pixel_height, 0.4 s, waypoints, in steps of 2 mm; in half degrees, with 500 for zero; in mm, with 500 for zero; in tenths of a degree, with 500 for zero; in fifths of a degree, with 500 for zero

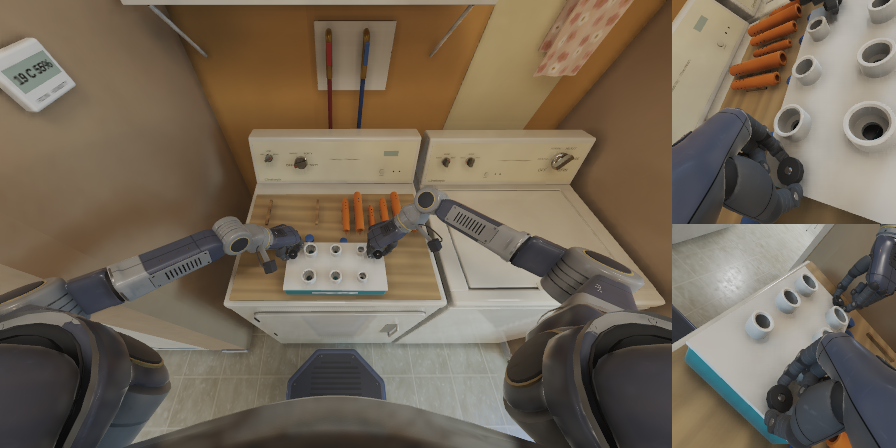R 134 635 327, 0 100 0, -98 0 -22, 14, tips 15 26 124, 16 67 125, 6 44 69, -10 40 62, -21 39 56. L -140 637 330, -1 100 0, -76 -1 -65, 12, tips 16 -28 124, 15 -67 125, 7 -44 69, -10 -40 61, -21 -40 55. Base. Head 0 55. Camera 1626, 0 82 57, 100 0 0

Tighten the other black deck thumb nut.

R377253495501569500486t501503499i500496499m500500497r500500499l500501498 L291253494500565499488t500491498i502511497m500500495r500499495l500499497 B499500500 E499500
